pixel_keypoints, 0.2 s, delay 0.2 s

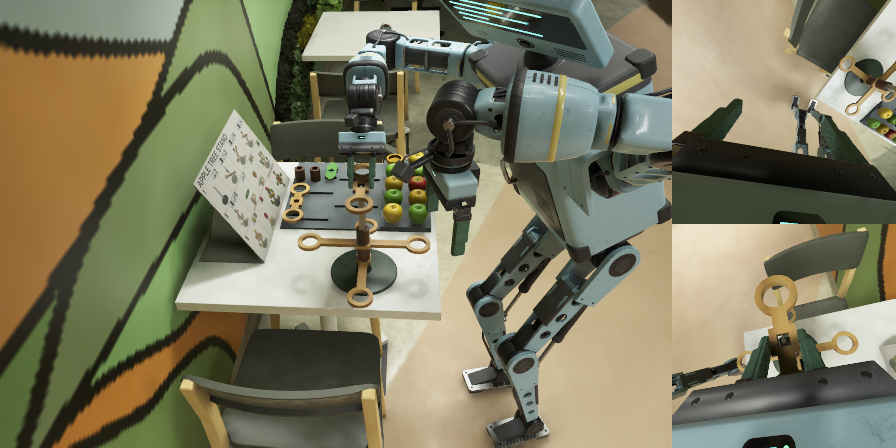R 60 -96 1310, -2 100 -7, -99 -2 12, 37. L 180 2 912, 5 79 62, -20 -60 78, 110. Base. Camera 1749, -5 -79 -61

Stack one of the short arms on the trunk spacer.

R526374508529447510520447506 L612409500 B500500500
